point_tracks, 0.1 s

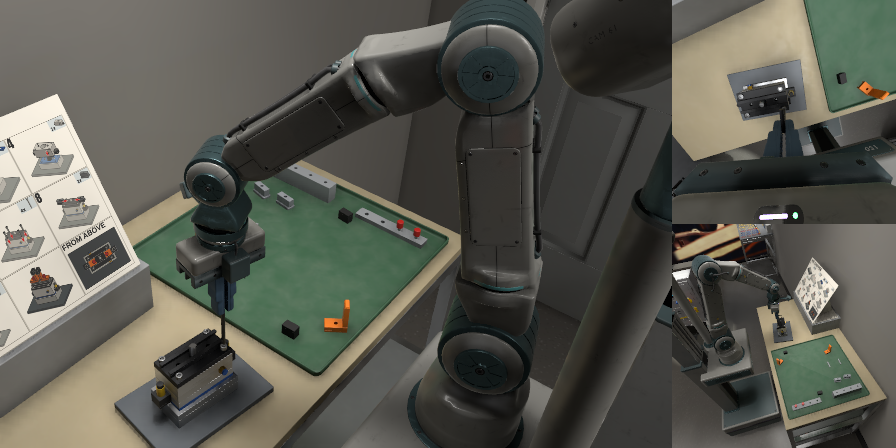R -159 111 1008, -8 78 62, 76 -35 55, 4. Base. Camera 922, 8 -78 -62
0: (220.2, 235.8, 0.933)
1: (214.0, 305.3, 1.001)
2: (228.7, 298.2, 1.014)
base: (0.000, 0.000, 0.000)

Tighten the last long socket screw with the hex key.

0: (220.1, 235.7, 0.934)
1: (218.0, 306.4, 1.000)
2: (224.7, 297.2, 1.015)
